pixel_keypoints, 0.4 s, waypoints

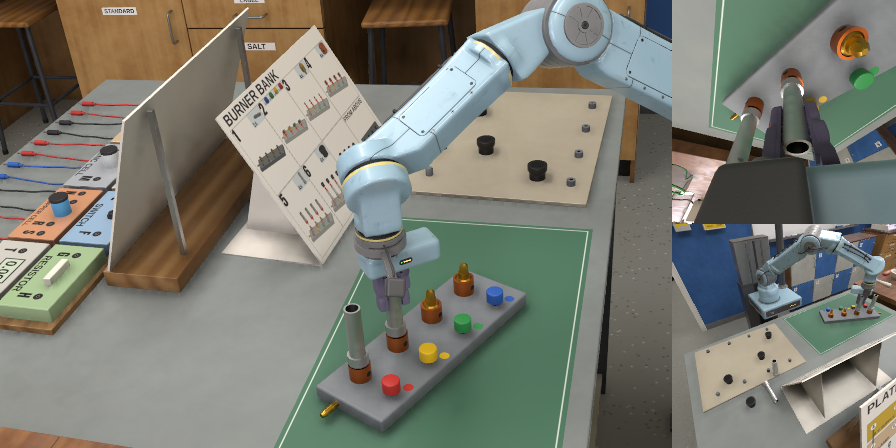R 69 105 1265, 11 85 52, 93 -28 26, 21. Base. Camera 860, -11 -85 -52

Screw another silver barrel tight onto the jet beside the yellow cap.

R540501501537614505560610497 B500500500
